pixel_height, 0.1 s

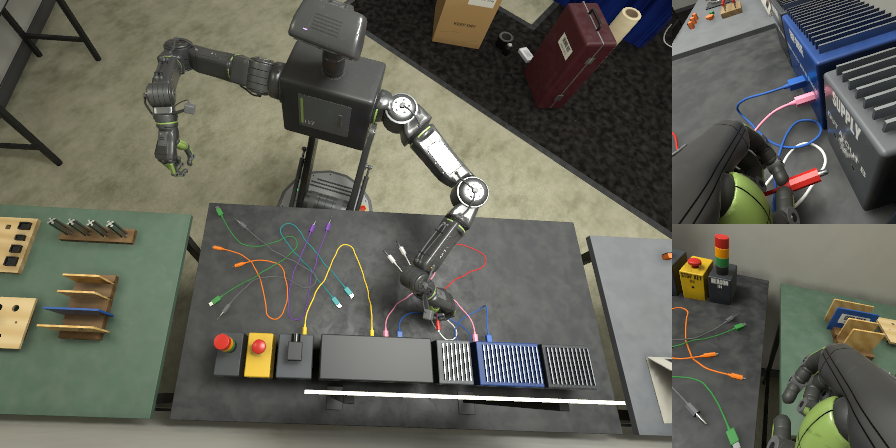R -392 1028 617, 35 93 -14, -35 -1 -94, 4, tips 17 33 106, 18 61 108, 6 44 74, -10 40 66, -21 39 59. L 387 1209 203, 1 92 -38, -100 -1 -6, 0, tips 17 -37 106, 19 -53 108, 7 -45 63, -10 -43 56, -22 -42 51. Base. Camera 1258, 5 92 40, 100 -6 0

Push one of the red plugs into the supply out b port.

R188168230t500500500i500500500m500500500r500500500l500500500 L436319049500500500500t501495497i501505497m500500500r500500500l501501501 B500500500
